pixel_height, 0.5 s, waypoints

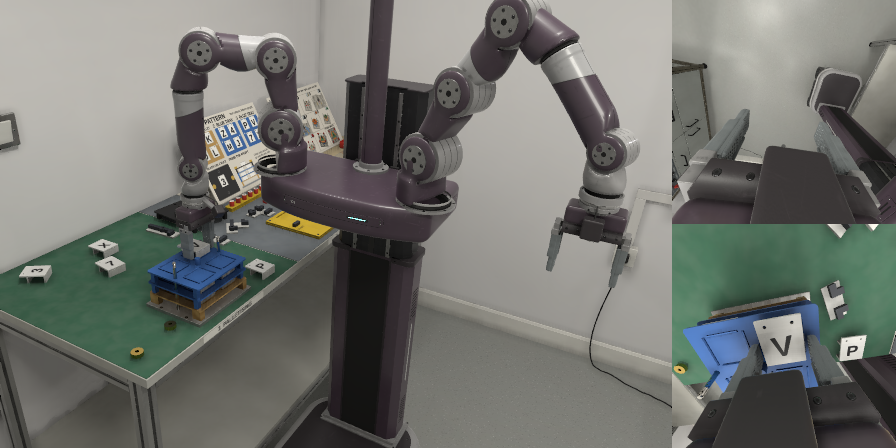R -326 699 1298, 0 100 0, 48 0 87, 65. L 458 494 883, 0 100 0, -88 0 48, 94. Base. Camera 817, 2 43 90, 100 -4 0

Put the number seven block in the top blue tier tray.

R197244126500500500497 L581269323 B500500500
